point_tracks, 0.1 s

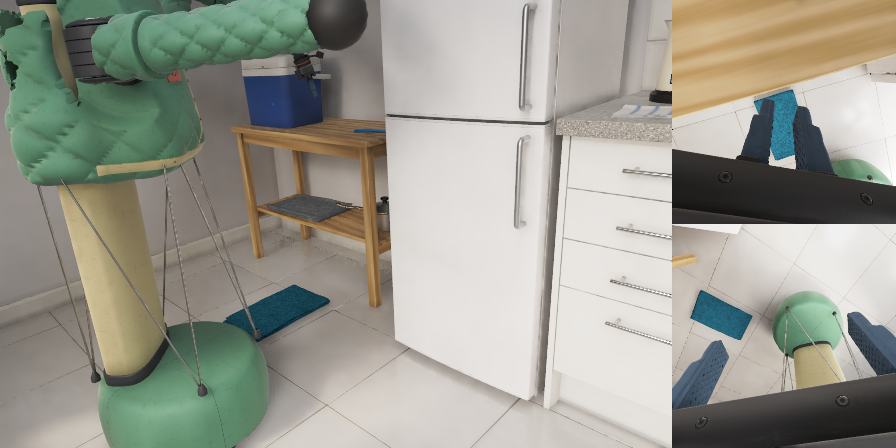R -40 -507 1349, 8 94 33, -3 33 -94, 110. L -90 -547 2113, 34 84 43, 26 36 -90, 19. Camera 1128, -8 -94 -33
0: (316.3, -15.7, 1.309)
1: (321.6, 34.0, 1.410)
2: (318.7, 33.1, 1.288)
10: (303.0, 64.6, 2.061)
11: (314.6, 93.0, 2.095)
12: (312.5, 91.8, 2.130)

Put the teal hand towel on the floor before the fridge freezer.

0: (316.3, -15.6, 1.310)
1: (321.6, 34.1, 1.411)
2: (318.8, 33.1, 1.288)
10: (296.4, 71.8, 2.058)
11: (304.0, 101.5, 2.084)
12: (302.9, 100.5, 2.120)
